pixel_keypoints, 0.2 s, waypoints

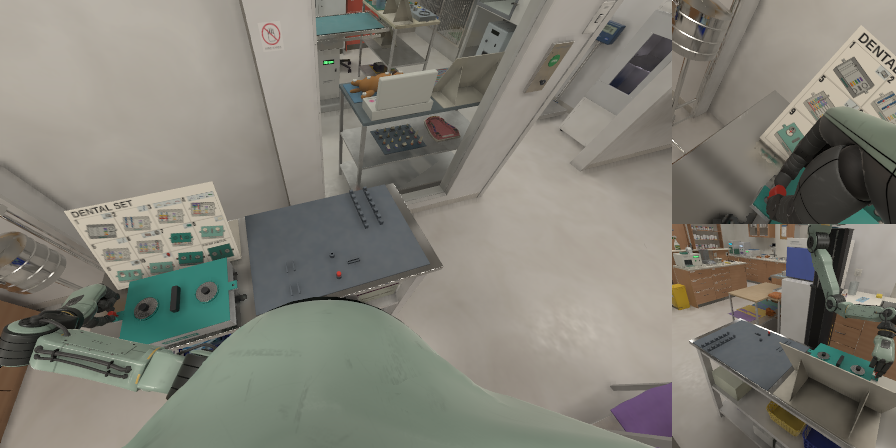R -663 261 721, -1 54 84, -42 -77 49, 2, tips 19 41 148, 22 70 150, 8 54 76, -13 51 67. Base. Camera 1699, 0 -57 -82

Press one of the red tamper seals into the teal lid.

R240615509276636510276629505t502516495i503484494m500499500r500500500
